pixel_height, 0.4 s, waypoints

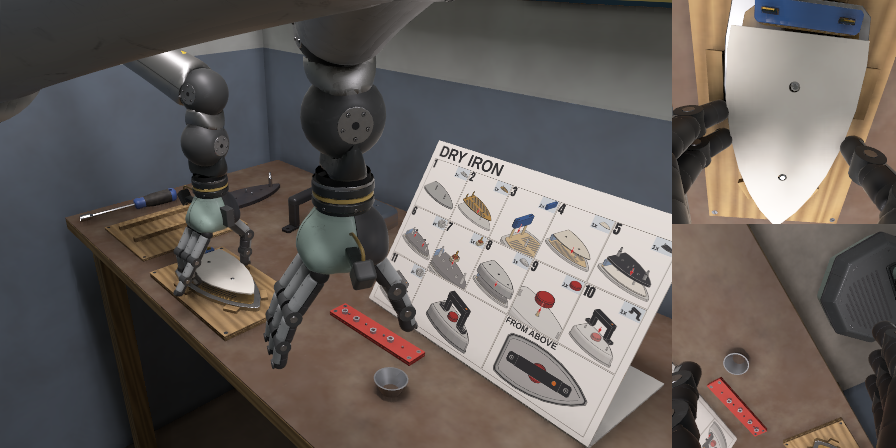R 5 362 499, 0 100 0, -96 0 -27, 126, tips 0 -75 145, 23 74 147, 0 74 147, -23 74 147. L -211 503 880, 1 100 0, 73 -1 69, 83, tips 0 53 145, 23 -49 146, 0 -47 146, -23 -94 137. Base. Camera 550, 0 43 90, 100 1 0

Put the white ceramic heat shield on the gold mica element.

R342328188i500500500m500500500r500500500 L220269042500500500485t500495500i500504500m500505500r500499499 B500500500
